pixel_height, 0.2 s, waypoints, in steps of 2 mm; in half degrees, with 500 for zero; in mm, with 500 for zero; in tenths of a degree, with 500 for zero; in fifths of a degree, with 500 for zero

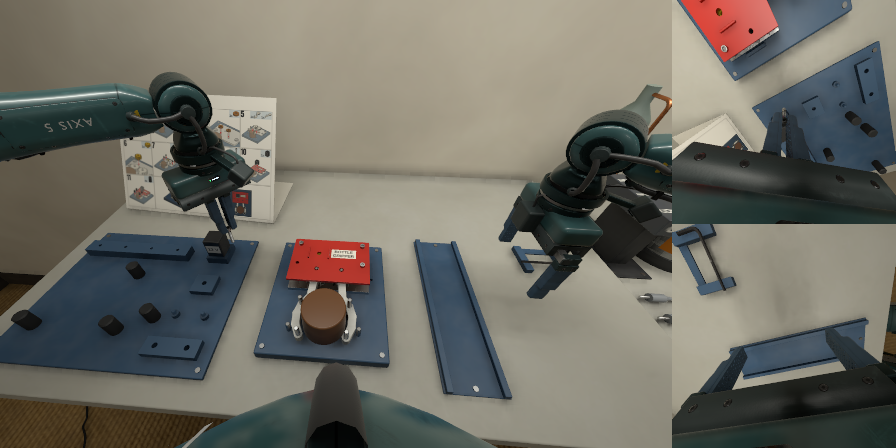R 311 342 287, 0 100 0, -9 0 -100, 110. L -198 318 353, -1 100 1, -72 0 -70, 8. Base. Head 0 42. Camera 1278, 0 67 74, 100 0 0

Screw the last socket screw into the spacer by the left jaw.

R520260468 L259227480500459499492 B500500500 E499500
